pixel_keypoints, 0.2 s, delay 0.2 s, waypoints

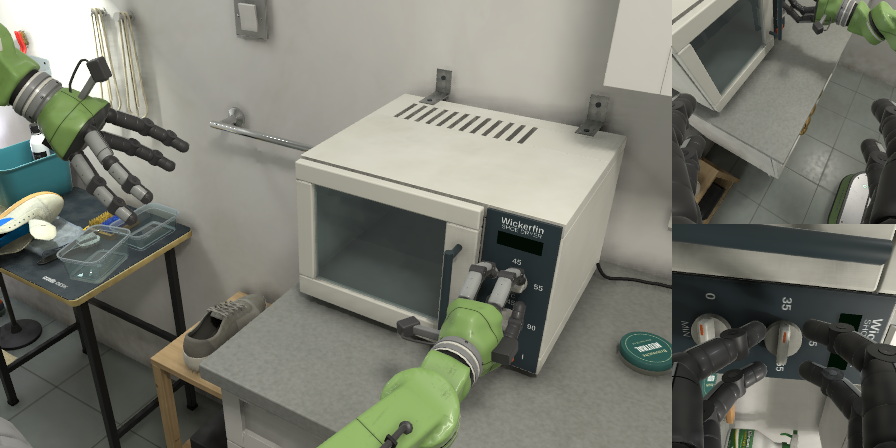R 219 88 869, 53 -42 74, -11 -89 -43, 26, tips 18 -20 145, 18 21 146, -18 19 145, -18 -23 146. L -227 -58 841, 79 57 24, -9 49 -87, 126, tips 18 74 147, 18 -74 147, -18 -74 147, -18 74 147. Camera 1559, 0 -87 -49

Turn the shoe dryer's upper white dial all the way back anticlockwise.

R621699468658648475658587467t500492501i500507501m500509501r500494500 L236343500
